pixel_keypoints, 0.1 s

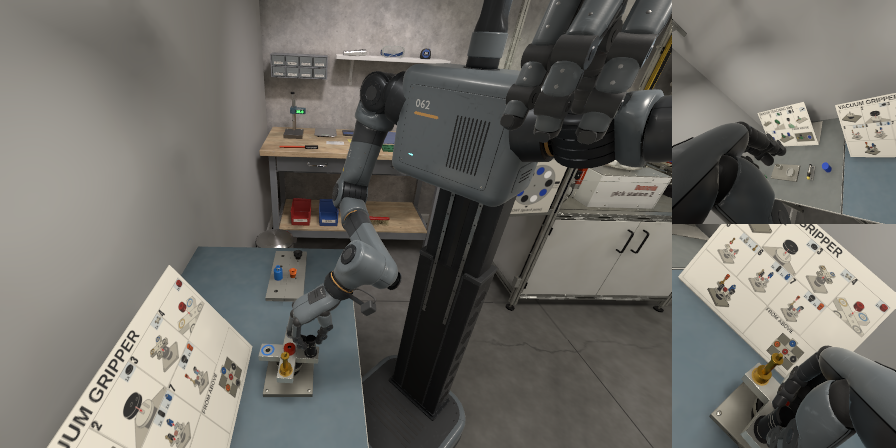R -56 258 709, -4 87 50, -98 6 -17, 16, tips 15 29 124, 25 62 124, 6 61 124, -14 43 57. L 178 -93 251, -4 86 51, 74 -31 59, 96, tips 17 13 122, 29 -106 123, 6 -107 125, -18 -107 121. Base. Camera 700, 4 -86 -51

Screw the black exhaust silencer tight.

R474612495483672494464672499t501500500i500502500m500502500r500500500 L803085495743314497695335496 B500500500
